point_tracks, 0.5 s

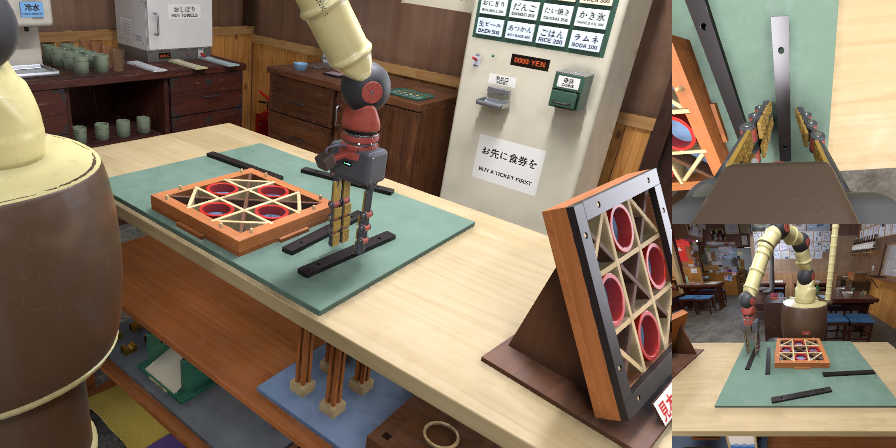R 25 26 1036, -8 90 43, 73 35 -59, 38. Base. Camera 507, 8 -90 -42
0: (355.0, 176.2, 0.985)
1: (337.0, 231.6, 1.053)
2: (360.4, 243.0, 1.019)
base: (0.000, 0.000, 0.000)

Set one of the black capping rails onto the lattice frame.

0: (354.2, 184.4, 0.991)
1: (336.4, 238.8, 1.060)
2: (359.5, 250.5, 1.025)
